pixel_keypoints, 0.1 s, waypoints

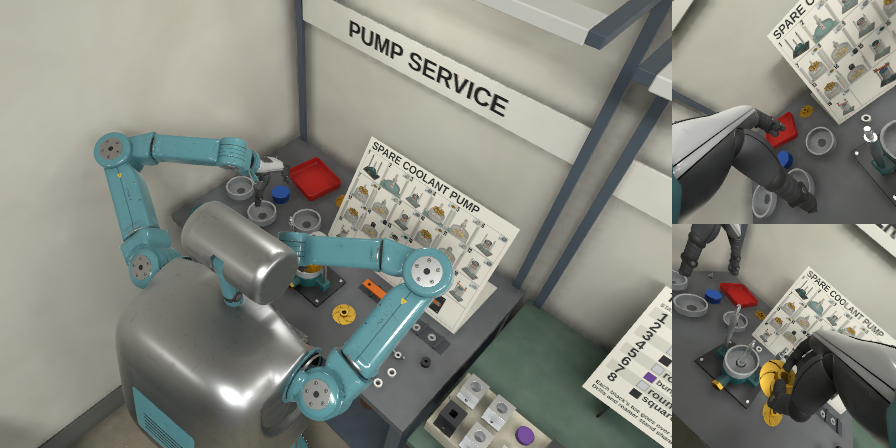R -62 94 1274, -13 58 80, 61 -59 53, 7, tips 18 31 106, 18 62 108, 6 44 63. L -174 -92 1425, -2 65 76, -63 58 -52, 96, tips 15 12 123, 24 -104 125, 6 -106 126. Base. Camera 1240, 3 -65 -76

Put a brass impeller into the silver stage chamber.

R474507514467552514472544511t501506497i501491496m500500500 L433400500422466500451432500t500499501i500498500m500500500 B500500500
